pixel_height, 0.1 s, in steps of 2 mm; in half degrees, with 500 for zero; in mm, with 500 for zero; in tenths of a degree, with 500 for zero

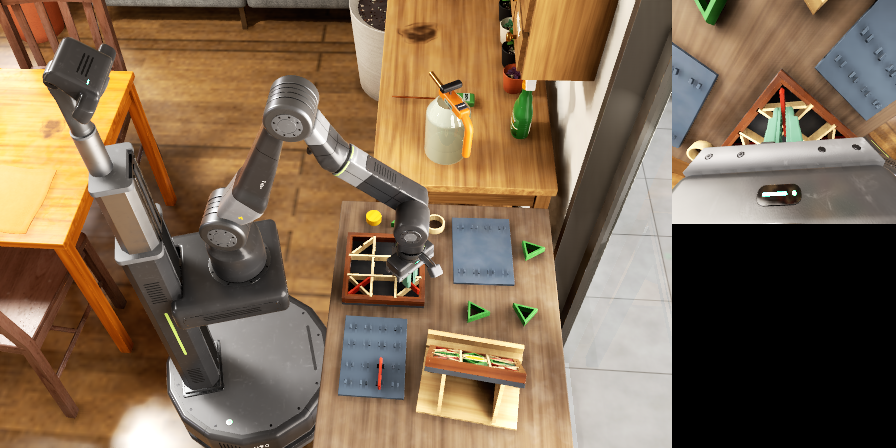R 93 1461 933, 0 100 0, -76 0 -65, 5. Base. Camera 2343, -5 79 61, 100 6 0

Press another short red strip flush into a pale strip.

R408280441500500500495 B500500500
